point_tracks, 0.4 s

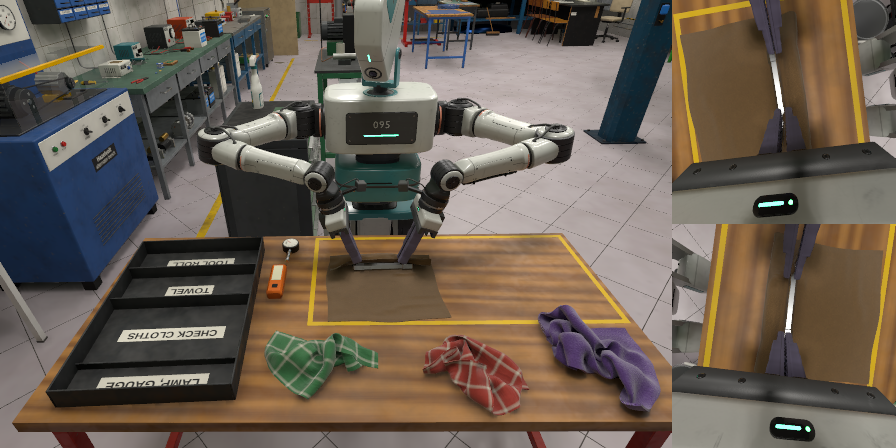R 55 90 1122, 36 79 49, -1 53 -85, 2. L 183 90 1121, -32 80 51, 1 -54 84, 8. Base. Camera 1535, -2 -85 -53
0: (339.3, 221.2, 1.063)
1: (355.0, 253.8, 1.131)
2: (355.3, 258.6, 1.113)
10: (420.9, 220.6, 1.060)
11: (401.5, 253.0, 1.133)
12: (402.8, 259.1, 1.109)
base: (0.000, 0.000, 0.000)

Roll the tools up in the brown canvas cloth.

0: (339.2, 222.8, 1.055)
1: (355.2, 254.6, 1.126)
2: (355.4, 259.3, 1.109)
10: (421.7, 222.3, 1.051)
11: (402.1, 254.0, 1.126)
12: (403.3, 260.0, 1.105)
